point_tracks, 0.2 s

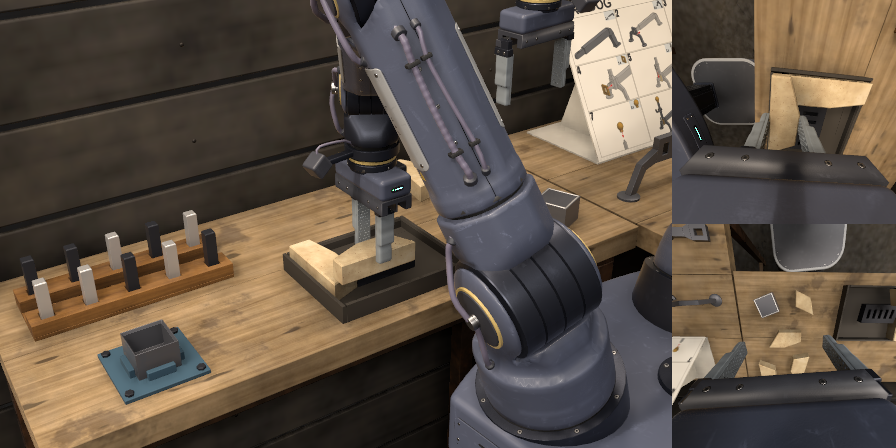R 292 -204 1241, 3 88 47, -80 31 -52, 110. L 50 29 1124, 3 88 47, -53 -38 76, 40. Base. Camera 644, -3 -88 -47
0: (537.3, 5.2, 1.184)
1: (559.3, 76.7, 1.274)
2: (500.3, 95.9, 1.207)
10: (371.0, 163.2, 1.068)
11: (359.8, 235.9, 1.146)
12: (384.7, 253.7, 1.101)
base: (0.000, 0.000, 0.000)

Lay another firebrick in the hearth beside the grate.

0: (537.4, 5.2, 1.184)
1: (559.4, 76.7, 1.274)
2: (500.4, 95.9, 1.207)
10: (371.8, 166.1, 1.070)
11: (362.7, 240.3, 1.144)
12: (382.5, 254.7, 1.107)
